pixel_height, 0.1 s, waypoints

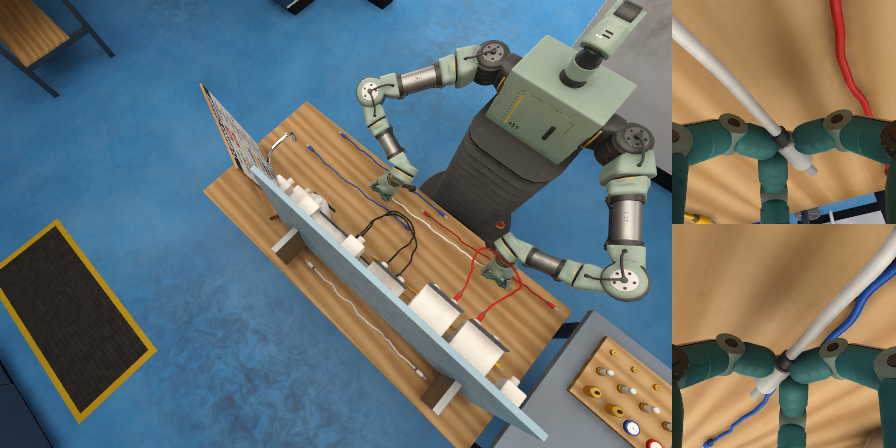R 115 1255 576, -26 95 15, -67 -7 -74, 8, tips 0 -14 132, 9 7 131, -4 9 131. L 526 1254 212, 17 95 -24, 66 7 75, 8, tips 0 15 132, 9 -8 131, -3 -10 130. Base. Camera 1301, -5 94 33, 100 5 0

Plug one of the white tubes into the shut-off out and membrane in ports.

R385182076500499500492t500515491i486490488m511487488 L501266057504509498492t500487492i487510489m509512489 B500501500
